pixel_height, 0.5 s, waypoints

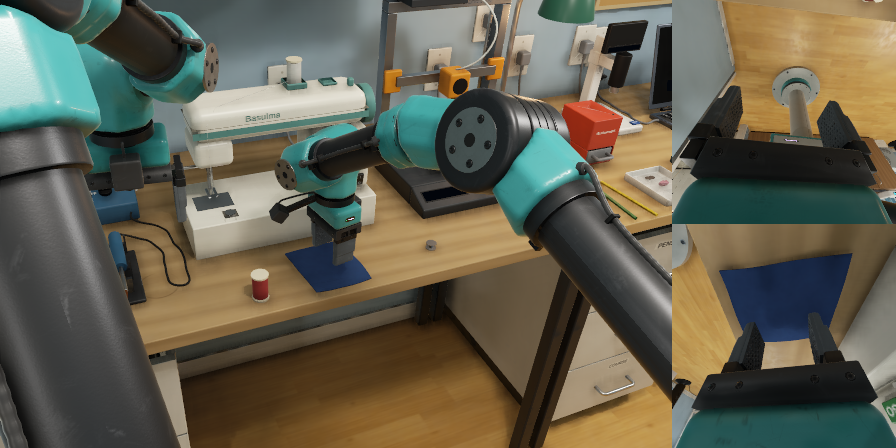R 15 656 903, 0 100 0, -55 0 83, 56. L -229 416 634, 0 100 0, 96 0 29, 94. Camera 699, 2 56 83, 100 -3 0

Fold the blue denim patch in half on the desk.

R329256018500497500500
